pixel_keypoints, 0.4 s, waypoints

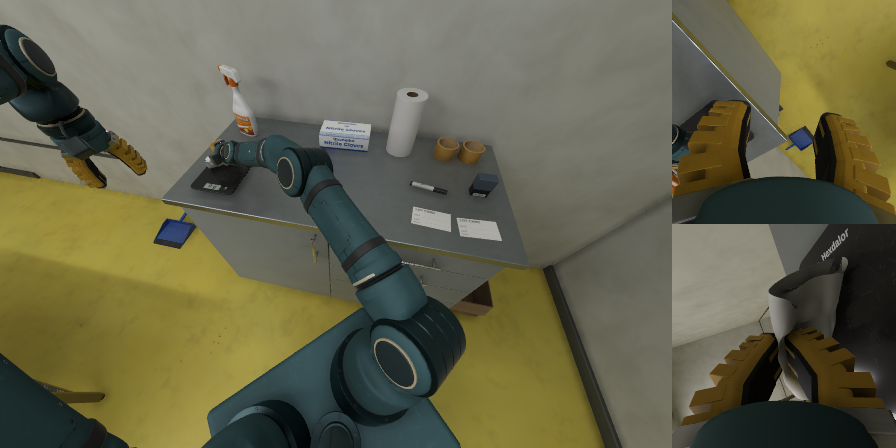R -428 -263 829, -68 -26 69, 30 76 58, 1. L -444 -104 462, 0 59 80, -84 43 -32, 51. Camera 606, 0 -60 -80

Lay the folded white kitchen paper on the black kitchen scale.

R400404504388402515392409513 L226337500265431502301415498
